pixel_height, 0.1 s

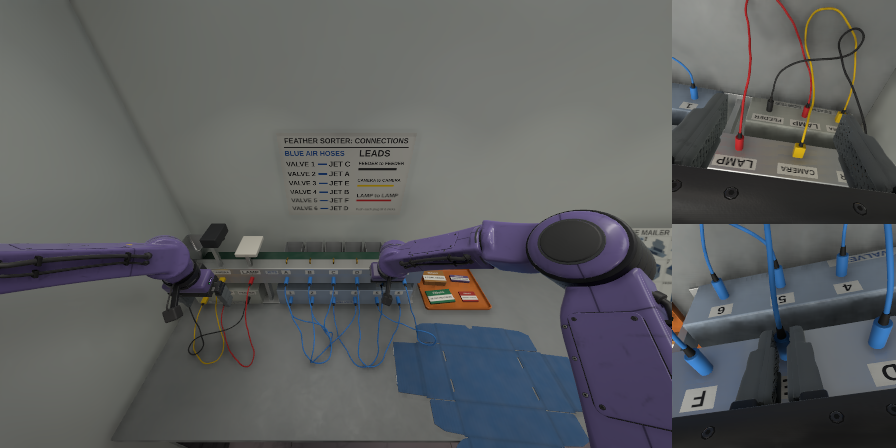R 151 614 471, 1 93 36, -100 0 0, 12. L -341 529 347, 0 99 17, -100 0 0, 94. Base. Head 0 38. Camera 788, 0 62 79, 100 0 0

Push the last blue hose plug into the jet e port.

R380279174501500500488 L208299257500500500500 B500500500 E500500
